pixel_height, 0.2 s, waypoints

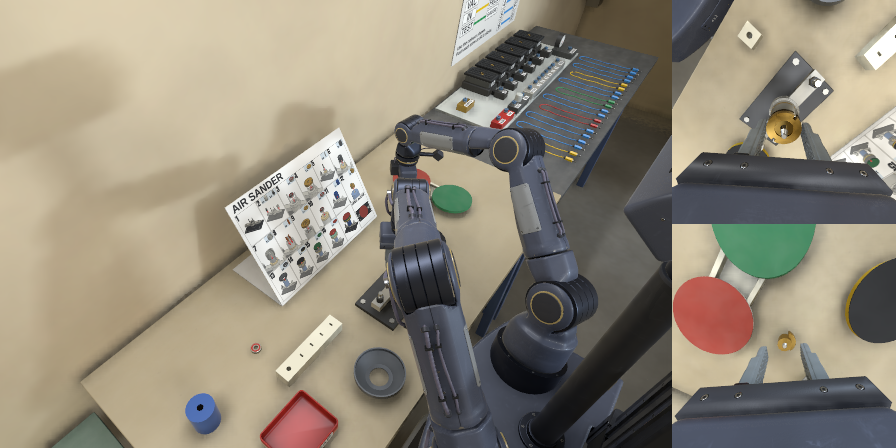R 198 907 1016, 0 100 0, 2 0 -100, 46. L 151 840 682, 0 100 0, -100 0 5, 49. Base. Camera 969, -1 72 70, 100 1 0

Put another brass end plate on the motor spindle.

R402191062 L399263122500500500489
